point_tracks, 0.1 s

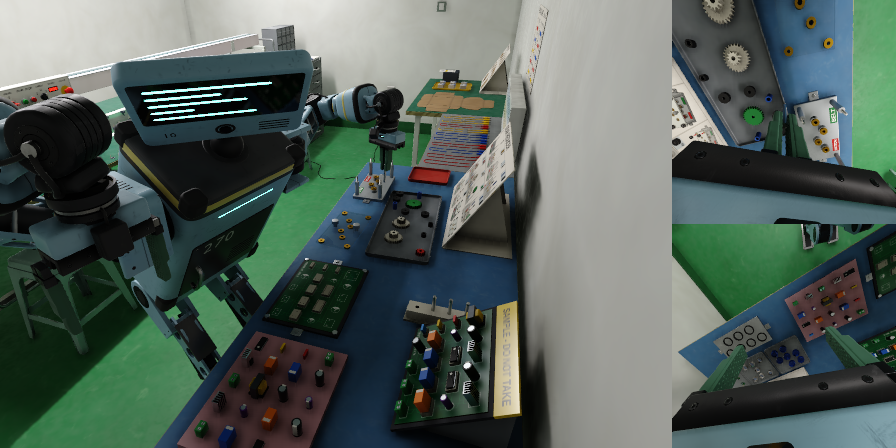R -272 89 524, 2 86 51, 58 -42 69, 110. L 161 -187 1348, 2 86 50, -68 -36 64, 7. Base. Camera 682, -2 -86 -51
0: (89.0, 210.4, 0.464)
1: (66.8, 324.2, 0.479)
2: (164.5, 268.1, 0.569)
10: (386.1, 129.3, 1.287)
11: (381.4, 164.3, 1.356)
12: (387.6, 166.5, 1.339)
base: (0.000, 0.000, 0.000)

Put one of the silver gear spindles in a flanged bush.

0: (89.2, 210.5, 0.464)
1: (67.0, 324.2, 0.479)
2: (164.5, 268.1, 0.569)
10: (384.0, 123.8, 1.333)
11: (380.1, 158.2, 1.400)
12: (385.0, 159.6, 1.388)
